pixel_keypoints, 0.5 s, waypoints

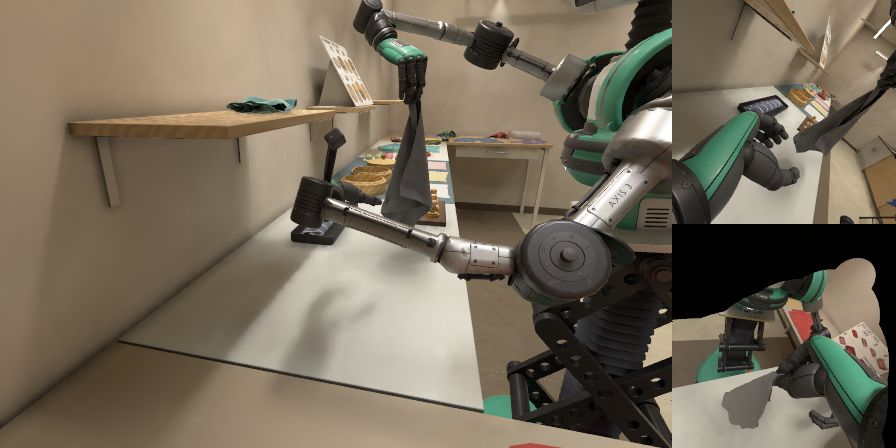R 181 -292 853, 19 91 36, 58 20 -79, 0, tips 13 41 124, 20 49 125, 5 49 126, -12 47 122, -28 49 109. L 60 -53 750, 78 11 62, 57 27 -77, 47, tips 15 -16 125, 21 -78 125, 4 -78 126, -13 -78 121, -27 -80 109. Base. Camera 406, 0 -94 -33

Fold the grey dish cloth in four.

R571225500573311503581310497t504520491i499487494m500493496r500500500 L481444500538464504519454497t500500500m500500500l499501501 B500500500
